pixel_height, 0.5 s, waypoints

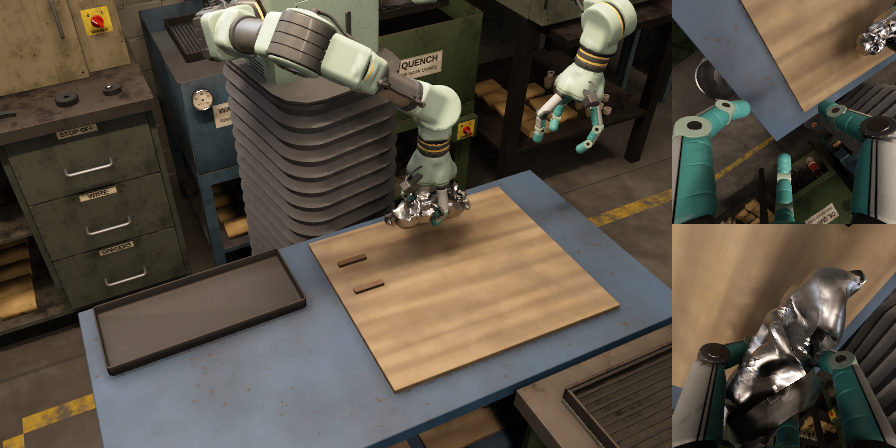R 156 843 1036, 0 100 0, -39 0 92, 21, tips 0 -28 148, 6 13 141, -5 13 141. L 422 739 1138, -24 97 -10, -89 -26 -37, 84, tips 0 50 147, 43 -25 147, -43 -25 147. Camera 921, -2 64 77, 100 4 0

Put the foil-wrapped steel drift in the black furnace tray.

R332238080500499500485t500533483i485482487m515481487 L557135182500500500501t500500500i500499500m500500500
